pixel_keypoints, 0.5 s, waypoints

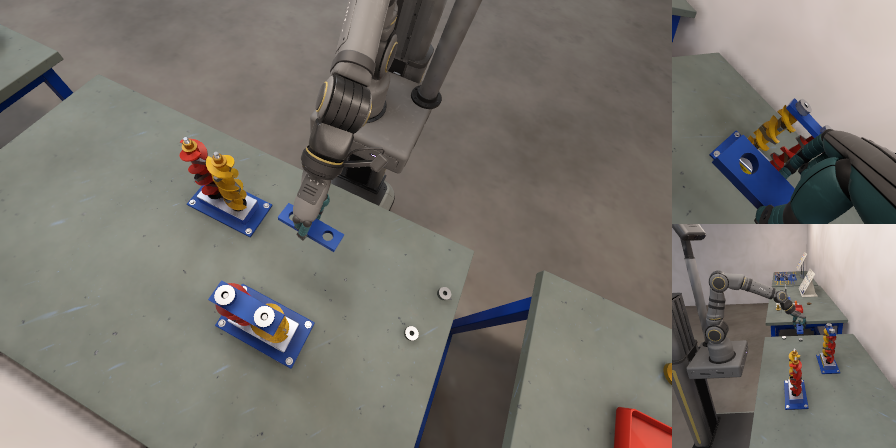R -46 3 540, -8 42 90, -49 77 -40, 19, tips 12 17 105, 12 60 105, 5 37 53. Base. Camera 1502, 8 -42 -90

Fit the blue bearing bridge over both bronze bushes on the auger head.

R351324487380394485372408496t500513497i502488497m500500500 B500500500
